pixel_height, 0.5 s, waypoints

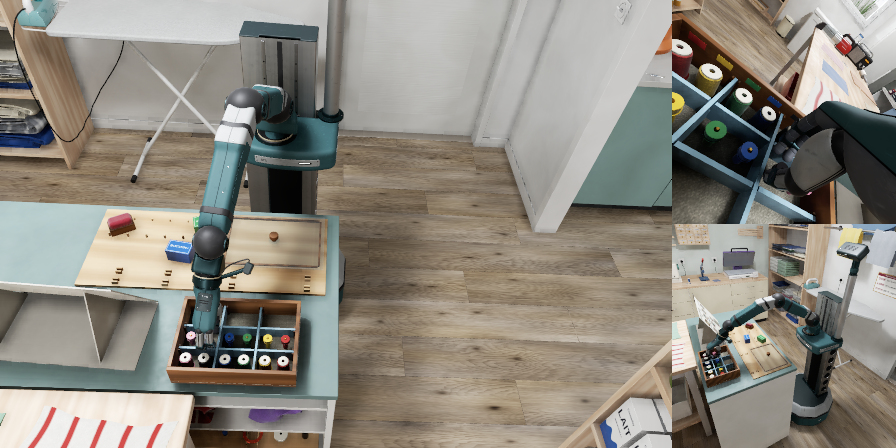R -232 1078 624, 0 100 0, -15 0 -99, 21, tips 15 29 125, 21 65 125, 4 65 125. Base. Camera 1133, 4 73 68, 100 -6 0

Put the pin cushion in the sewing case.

R212333063500500500501t500499500i500501500m500501500 B500500500
